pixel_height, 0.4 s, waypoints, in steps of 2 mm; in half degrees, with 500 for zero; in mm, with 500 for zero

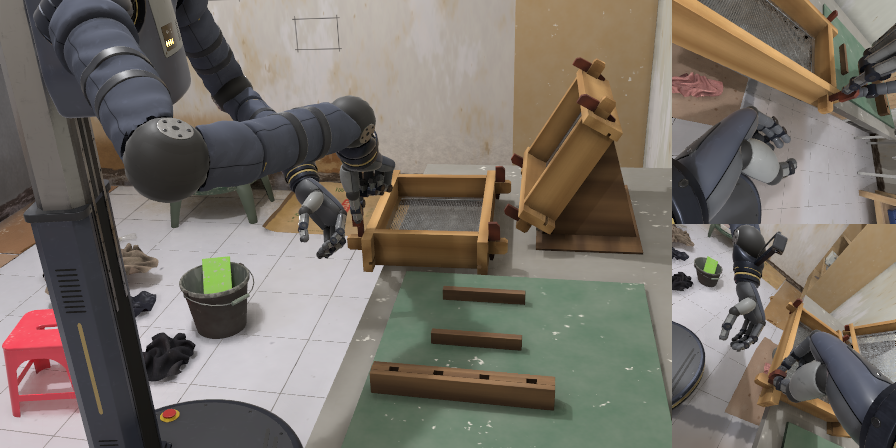R 0 499 1157, -4 100 6, 26 -4 96, 0, tips 15 37 124, 16 56 125, 7 45 64, -10 42 58, -22 42 52. L -81 584 1236, -28 37 -89, -86 -50 6, 24, tips 15 -27 124, 21 -67 125, 4 -66 125, -13 -67 122, -28 -69 109. Camera 1413, -3 41 91, 100 8 0

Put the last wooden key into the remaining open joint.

R358214454500500500501t501507498i501494498m500500500r500499501l500500500 L315240415500500500501t500500500i500500500m500500500r500500500l500500500
